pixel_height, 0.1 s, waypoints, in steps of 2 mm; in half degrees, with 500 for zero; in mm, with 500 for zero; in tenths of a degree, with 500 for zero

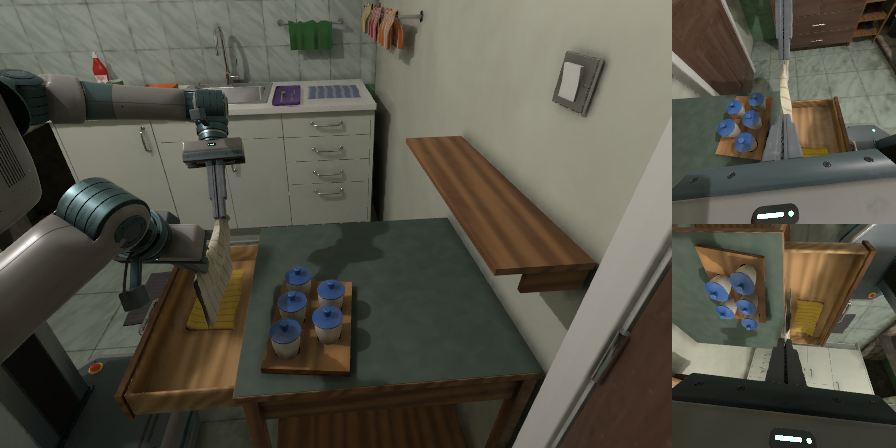R -251 416 510, 4 79 62, -100 1 5, 2. L -263 415 689, 13 72 -69, -98 1 -17, 2. Base. Camera 1437, -1 54 84, 100 2 0

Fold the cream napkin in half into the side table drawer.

R200269499500500501498 L220221494501500501498 B499500500
